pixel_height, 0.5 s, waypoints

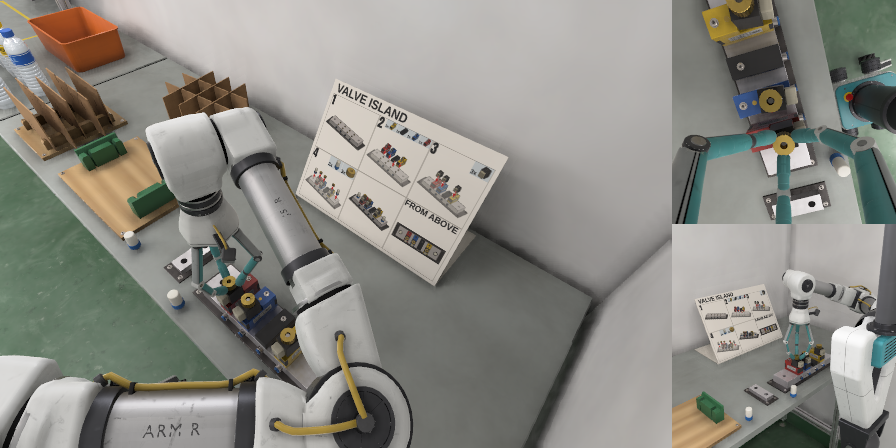R -179 584 374, 0 100 0, -100 0 -5, 20, tips 0 -16 199, 14 7 200, -14 8 200. Base. Camera 696, 2 75 66, 100 -2 0

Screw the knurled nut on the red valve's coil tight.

R228280112500567500485t500507498i487495496m510493496
